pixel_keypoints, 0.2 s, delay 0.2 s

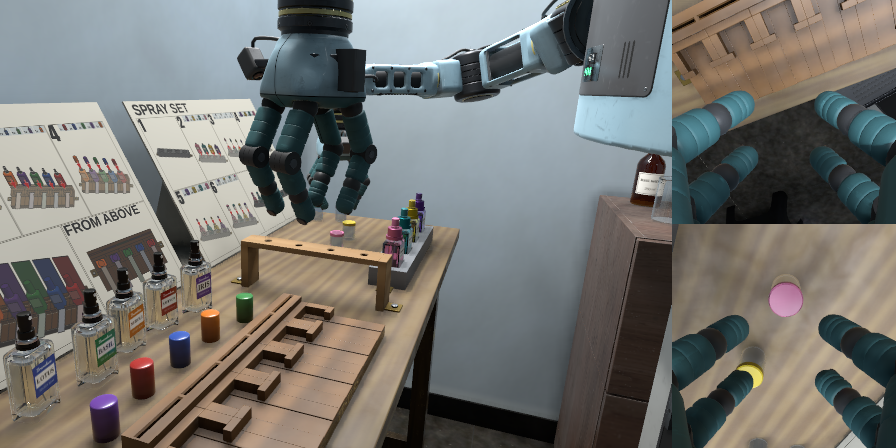R 3 -45 941, -3 96 26, -99 1 -13, 37, tips 19 -27 131, 19 27 131, -19 27 131, -19 -27 131. L -22 -22 433, -4 96 27, 67 -17 72, 32, tips 19 24 131, 19 -24 131, -19 -24 131, -19 24 131. Base. Camera 301, 4 -96 -27

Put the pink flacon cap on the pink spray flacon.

R502388507514482508486482508i500500500m500500500r500500500 L479245499493455496455466503t500500500i500500500m500500500r500499500 B500500500
